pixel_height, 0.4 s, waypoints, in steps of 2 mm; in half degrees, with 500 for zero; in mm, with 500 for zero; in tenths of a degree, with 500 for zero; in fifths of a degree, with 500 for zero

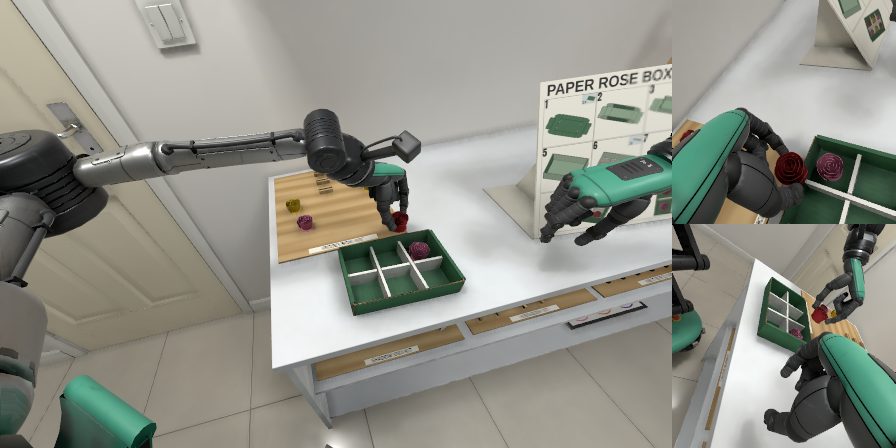R 340 315 270, -14 99 1, -99 -14 8, 25, tips 14 19 125, 15 75 125, 7 43 74, -10 40 66, -22 40 59. L 88 314 350, 23 96 -16, -56 0 -83, 22, tips 15 -21 124, 15 -70 125, 7 -45 63, -11 -43 56, -22 -41 51. Base. Head 23 29. Camera 1191, -7 68 73, 100 10 0

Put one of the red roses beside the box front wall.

R565237438500500500501t500500500i500500500m499500500r500500500l500500500 L429247430499500500485t501488498i501511498m500501501r500500500l501501501 B500500500
